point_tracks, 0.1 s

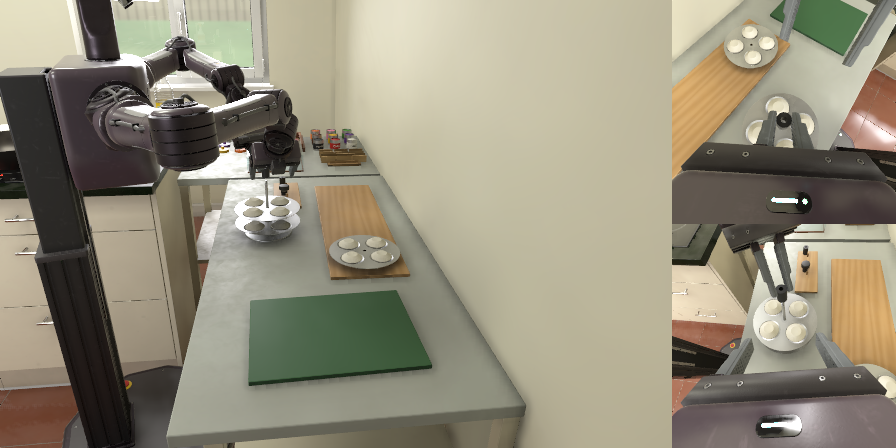R -163 -132 1231, -21 36 91, 96 -11 27, 90. L -199 -161 1344, 38 92 -14, -80 24 -55, 21. Base. Camera 1474, 1 -91 -42
0: (276.1, 148.5, 1.122)
1: (249.7, 173.5, 1.216)
2: (292.4, 169.9, 1.246)
10: (248.9, 127.6, 1.361)
11: (257.4, 166.9, 1.333)
12: (270.3, 164.3, 1.355)
base: (0.000, 0.000, 0.000)

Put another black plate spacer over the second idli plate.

0: (276.1, 148.4, 1.122)
1: (249.7, 173.5, 1.216)
2: (292.4, 169.9, 1.246)
10: (249.0, 129.3, 1.364)
11: (259.1, 168.2, 1.337)
12: (269.0, 166.2, 1.355)
